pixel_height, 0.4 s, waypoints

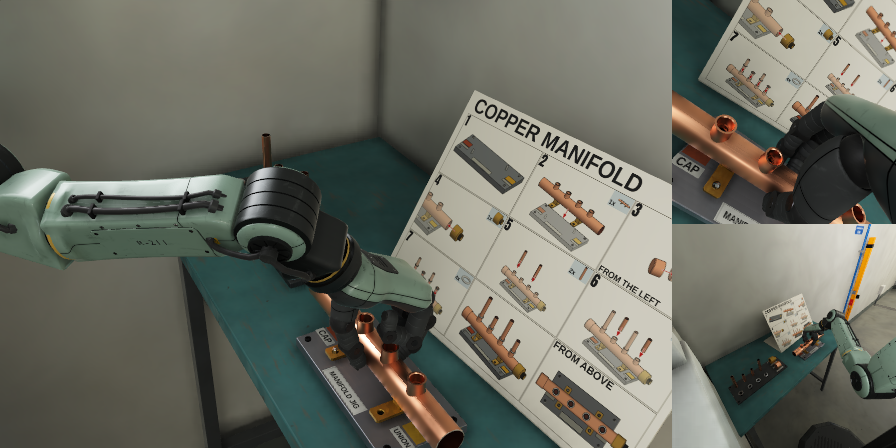R 47 583 638, 0 100 0, 89 0 45, 27, tips 20 32 148, 31 78 150, 8 79 150, -14 51 67. Base. Camera 641, 0 54 84, 100 0 0

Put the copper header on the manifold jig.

R376350055500501500485t503528490i498485495m499486495r500500500 B500500500
